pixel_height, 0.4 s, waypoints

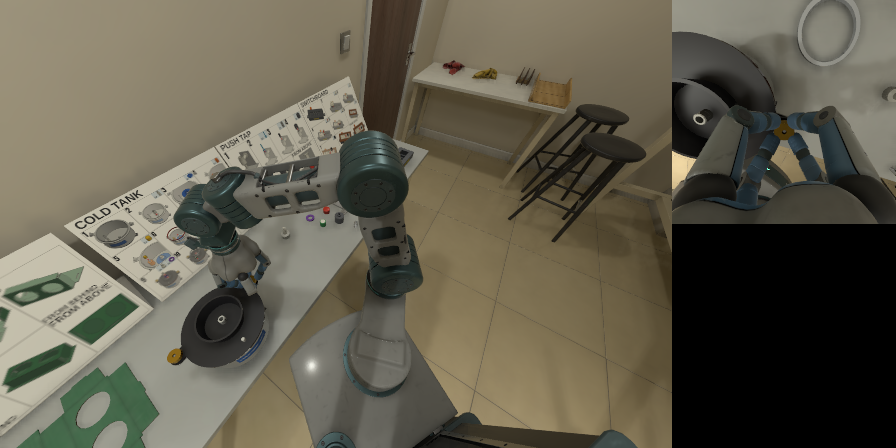R -228 544 266, 0 100 0, 85 0 53, 22, tips 0 -19 157, 19 0 157, 0 21 157, -21 0 157. Base. Camera 680, 0 77 64, 100 0 0

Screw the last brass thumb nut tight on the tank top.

R248278136500548501485t500508496i484501491m502485493r513501494 B500500500
